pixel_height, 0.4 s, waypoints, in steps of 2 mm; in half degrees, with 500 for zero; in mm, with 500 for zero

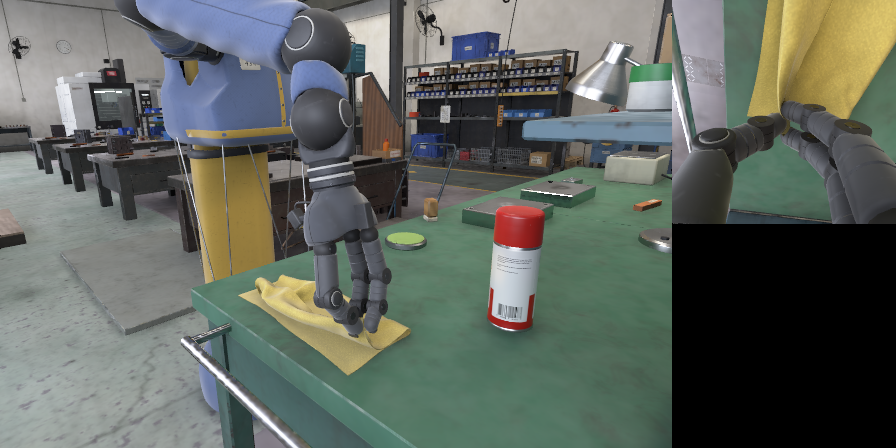R 22 273 497, 15 98 -15, 64 1 77, 0, tips 0 -9 177, 15 6 179, -15 7 178. Camera 1175, -1 28 96, 100 3 0

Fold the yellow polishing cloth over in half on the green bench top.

R374269477500500500500t500516493i500486494m500489495
